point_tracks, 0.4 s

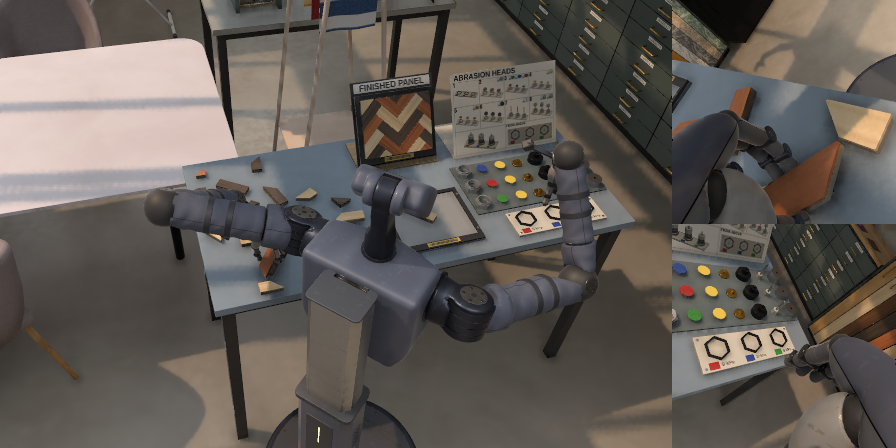R 581 -94 1757, -5 69 72, 52 -59 61, 96, tips 15 -12 123, 21 106 124, 4 106 125, -13 107 122, -28 104 102. L -203 106 1965, -4 69 72, -96 -23 16, 33, tips 15 -21 125, 24 -69 126, 6 -69 126, -10 -40 66, -21 -39 60. Base. Camera 1530, 5 -69 -72
0: (565.4, 153.5, 1.671)
1: (544.9, 200.5, 1.722)
2: (558.9, 176.1, 1.792)
3: (0.015, -0.012, 0.123)
4: (0.021, 0.106, 0.124)
5: (0.004, 0.106, 0.125)
6: (-0.013, 0.107, 0.122)
7: (-0.028, 0.104, 0.102)
10: (265.9, 231.1, 1.879)
11: (258.8, 256.4, 1.970)
12: (275.6, 260.6, 1.961)
13: (0.015, -0.021, 0.125)
14: (0.024, -0.069, 0.126)
15: (0.006, -0.069, 0.126)
16: (-0.010, -0.040, 0.066)
17: (-0.021, -0.039, 0.060)
base: (0.000, 0.000, 0.000)

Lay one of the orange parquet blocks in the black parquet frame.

10: (269.1, 224.1, 1.864)
11: (264.7, 250.6, 1.954)
12: (276.0, 253.5, 1.948)
13: (0.017, -0.042, 0.120)
14: (0.023, -0.059, 0.123)
15: (0.006, -0.062, 0.123)
16: (-0.009, -0.040, 0.063)
17: (-0.020, -0.039, 0.057)
